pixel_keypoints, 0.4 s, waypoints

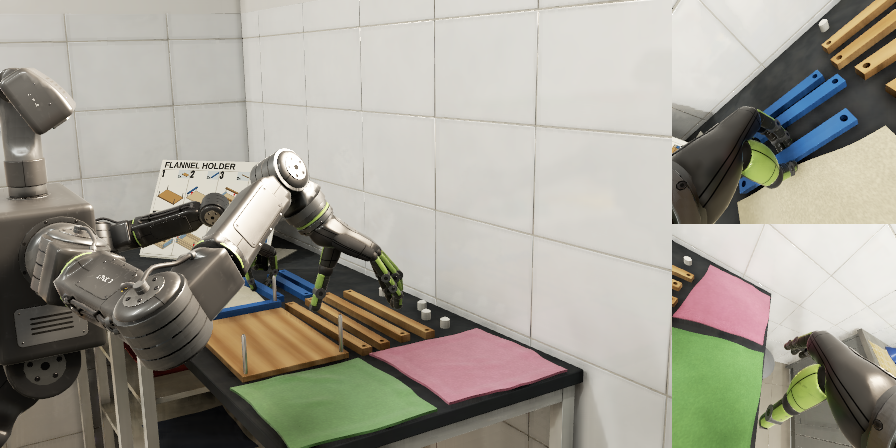R 28 115 1145, 3 98 21, 99 -7 15, 96, tips 15 -12 123, 21 106 124, 4 106 125, -13 107 122, -28 104 102. L -180 147 1857, 3 98 21, -87 12 -48, 16, tips 15 -26 124, 23 -58 124, 7 -57 124, -10 -40 62, -21 -39 56. Base. Camera 549, -3 -98 -21

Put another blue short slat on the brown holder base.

R516496500480617500556609500t500500500 L423498496422571499429570495t504465487i498515495m498515493r500499496l500499497 B500500500
